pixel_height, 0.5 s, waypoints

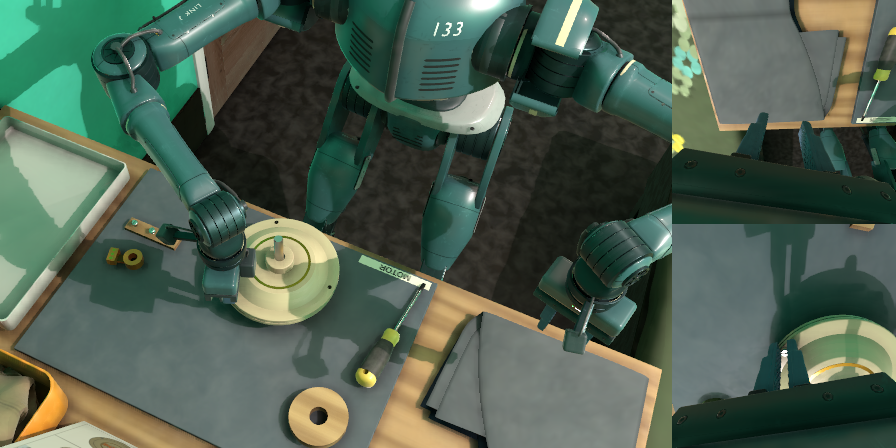R -128 1034 549, -1 100 1, 4 0 100, 10. L 346 913 433, 0 100 0, -77 0 64, 40. Base. Camera 1104, 3 83 55, 100 -4 0

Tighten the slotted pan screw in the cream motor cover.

R229293069499426500515 L561331191 B500500500
